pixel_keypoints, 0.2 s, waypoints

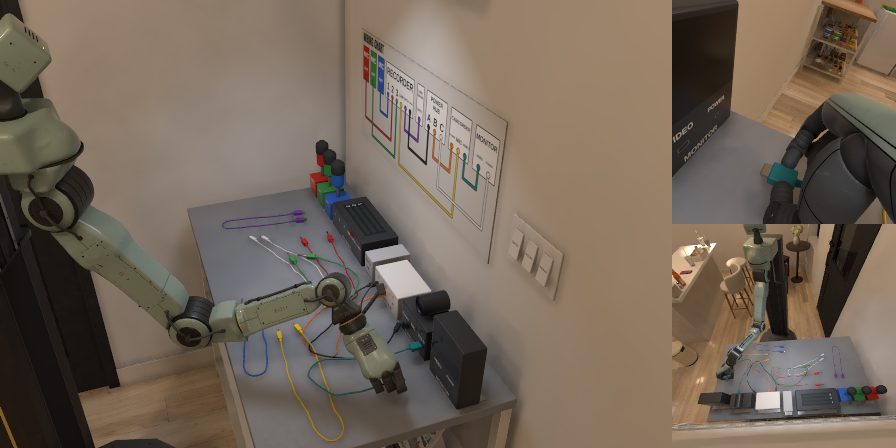R 134 366 1427, 34 75 57, 36 46 -81, 6, tips 22 37 128, 24 72 131, 8 53 76, -13 51 68. Base. Camera 1894, -1 -85 -52

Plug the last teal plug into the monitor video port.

R560678511572723510576731514t502518492i503483490m500500500r500500500 B501500500
